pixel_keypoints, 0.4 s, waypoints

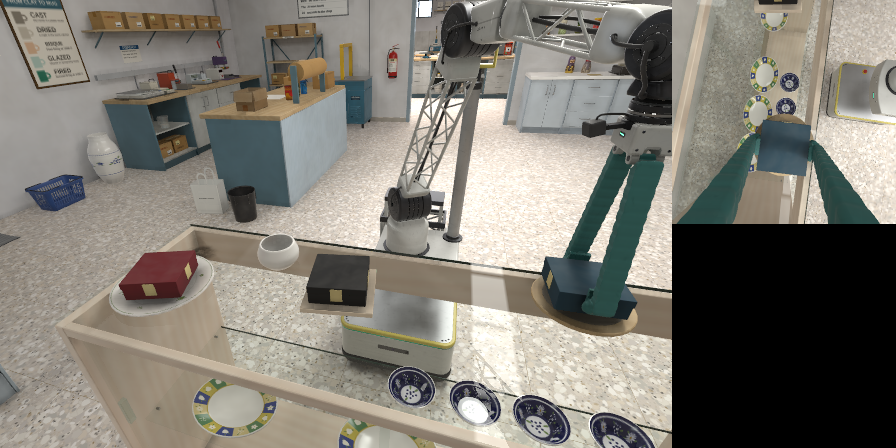R 491 110 675, 4 87 49, 28 -48 83, 120. Camera 502, -4 -87 -48

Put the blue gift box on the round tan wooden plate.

R768513509763638481734552530
